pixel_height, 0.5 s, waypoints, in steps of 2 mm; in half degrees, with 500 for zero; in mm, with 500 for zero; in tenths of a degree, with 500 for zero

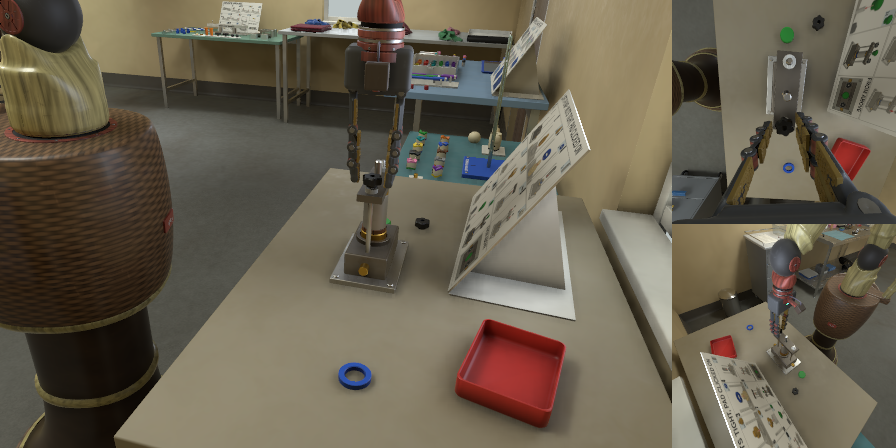R 64 268 731, 0 100 0, 99 0 -14, 38. Base. Camera 1263, 1 44 90, 100 -3 0

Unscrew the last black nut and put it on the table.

R371169497500602501481 B500500500
